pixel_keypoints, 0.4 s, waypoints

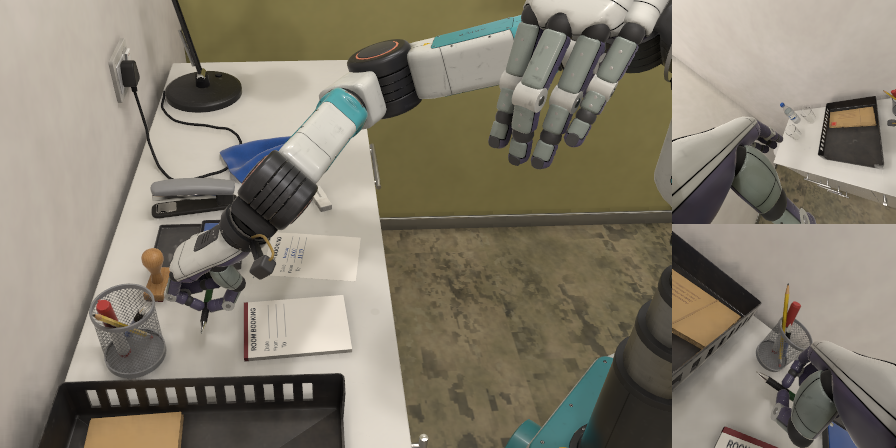R -174 116 901, 0 78 63, -100 -3 4, 0, tips 18 38 104, 20 55 103, 7 33 73, -8 29 66, -17 31 58. L 154 -84 486, 0 78 63, 68 -47 57, 93, tips 15 10 122, 21 -103 119, 4 -105 123, -13 -106 119, -28 -102 98. Camera 724, 0 -78 -63

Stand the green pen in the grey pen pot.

R360435512366573455351571456t501505497i500496499m500500500r500500498l501500501 L749105500
